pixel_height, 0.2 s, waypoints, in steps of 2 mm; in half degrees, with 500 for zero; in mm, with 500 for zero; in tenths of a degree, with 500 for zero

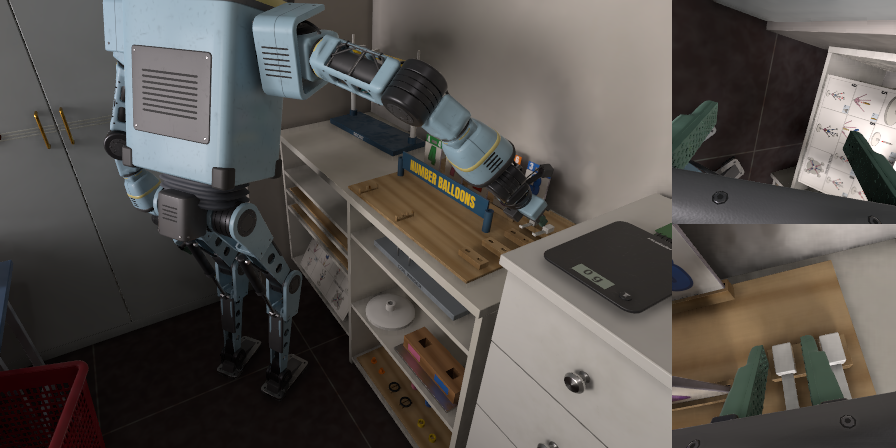R 490 613 948, 62 70 34, 48 0 -88, 30. L -533 994 1411, 45 80 39, 72 -58 37, 110. Base. Camera 1435, -1 55 84, 100 3 0

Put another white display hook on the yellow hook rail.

R535217411500500500470 L205242220 B500500500
